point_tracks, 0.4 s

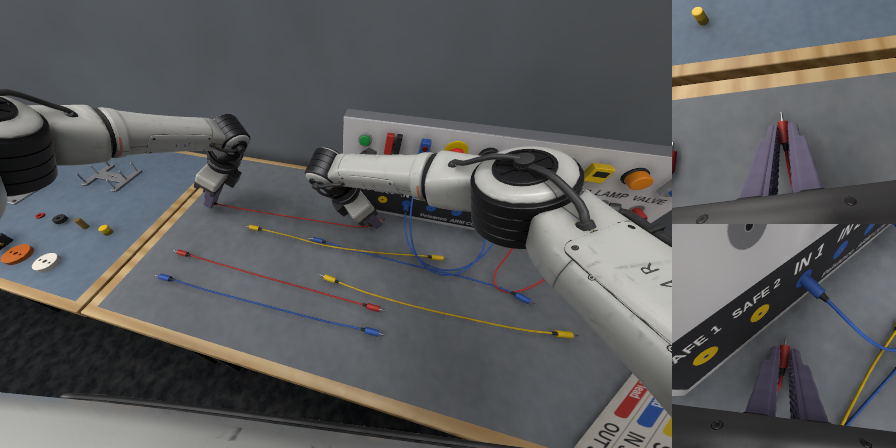R 107 -9 653, 50 37 79, 42 69 -59, 12. L -353 -66 675, -53 45 72, 23 -74 63, 12. Base. Head 6 49. Camera 508, 0 -65 -76
0: (355.3, 200.3, 0.558)
1: (371.3, 215.9, 0.662)
2: (377.3, 223.9, 0.643)
10: (217.5, 174.2, 0.589)
11: (213.1, 195.9, 0.685)
12: (206.8, 203.5, 0.665)
base: (0.000, 0.000, 0.000)
head: (0.101, 0.864)

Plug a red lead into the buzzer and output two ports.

0: (355.5, 200.6, 0.560)
1: (372.2, 217.6, 0.660)
2: (376.0, 222.8, 0.648)
10: (217.4, 174.1, 0.589)
11: (211.9, 197.2, 0.682)
12: (207.8, 202.1, 0.669)
